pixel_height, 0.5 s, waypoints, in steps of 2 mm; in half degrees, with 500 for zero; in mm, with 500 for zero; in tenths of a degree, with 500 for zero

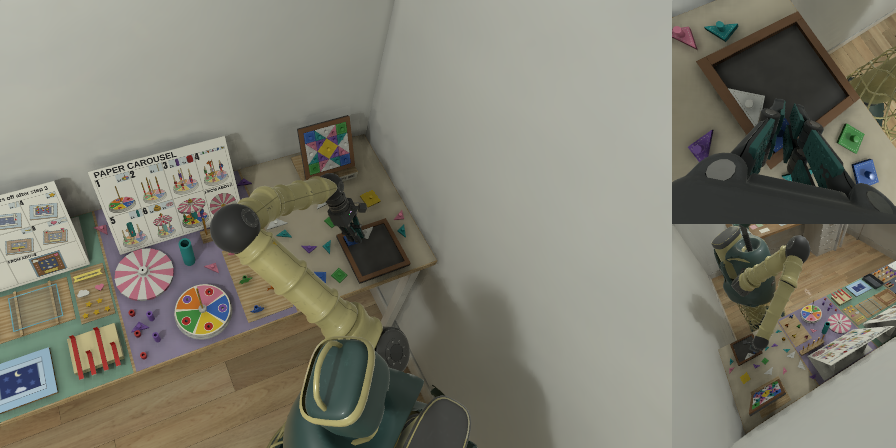R 218 1591 918, 45 87 -23, -44 -1 -90, 10. Base. Camera 2452, 8 85 51, 100 -10 0

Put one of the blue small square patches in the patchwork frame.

R354236426500500500490 B500500500
